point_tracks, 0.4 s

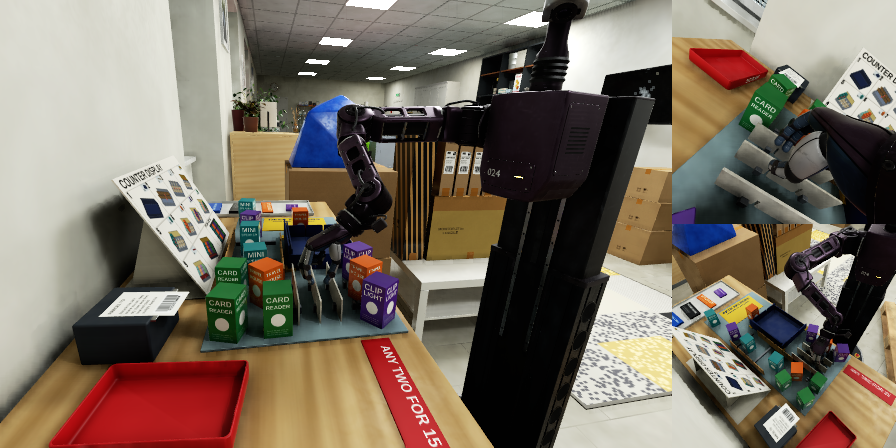R -35 112 656, -12 98 13, -97 -9 -22, 19, tips 13 24 104, 20 55 105, 5 55 105, -8 34 56, -18 33 50. Base. Camera 386, 4 -95 -30
0: (324.8, 219.9, 0.640)
1: (327.2, 278.4, 0.660)
2: (308.6, 277.4, 0.651)
3: (0.013, 0.024, 0.104)
4: (0.020, 0.055, 0.105)
5: (0.005, 0.055, 0.105)
6: (-0.008, 0.034, 0.056)
7: (-0.018, 0.033, 0.050)
base: (0.000, 0.000, 0.000)

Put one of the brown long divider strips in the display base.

0: (303.4, 208.5, 0.710)
1: (301.3, 260.0, 0.739)
2: (288.2, 258.6, 0.732)
3: (0.013, 0.028, 0.103)
4: (0.020, 0.053, 0.105)
5: (0.005, 0.052, 0.105)
6: (-0.008, 0.034, 0.055)
7: (-0.018, 0.032, 0.050)
